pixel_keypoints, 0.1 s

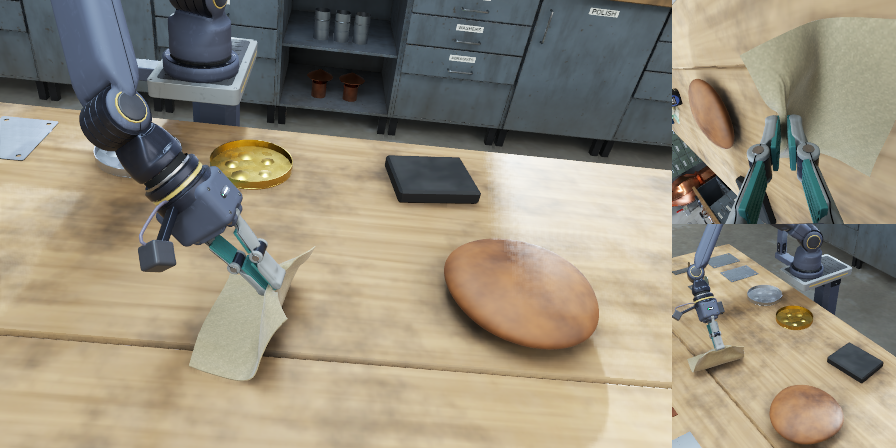R -78 59 621, 58 70 41, -80 41 43, 6. Camera 499, 11 -80 -59

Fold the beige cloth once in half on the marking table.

R344467510429571506416582503
